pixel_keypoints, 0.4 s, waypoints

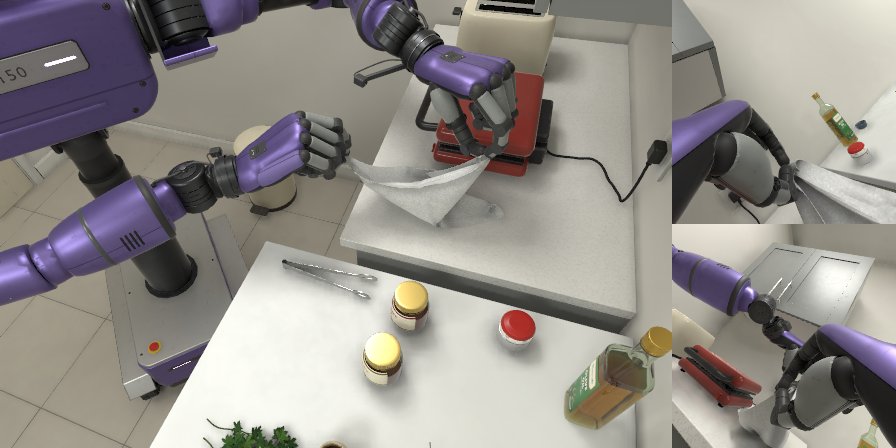R 24 -150 1014, 87 15 48, 45 -65 -62, 0, tips 29 70 196, 33 90 198, 12 79 110, -18 75 98, -39 73 89. L 307 -135 906, 45 86 26, -42 -5 91, 0, tips 29 -68 196, 32 -92 197, 12 -79 110, -18 -75 98, -39 -73 89. Camera 1754, -7 -63 -78

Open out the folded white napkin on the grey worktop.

R462321434511348442516337441t501510496i502490495m500500500r500501500l501500500 L648271474682352440689346438t501488494i502511495m500501500r499499500l501499500
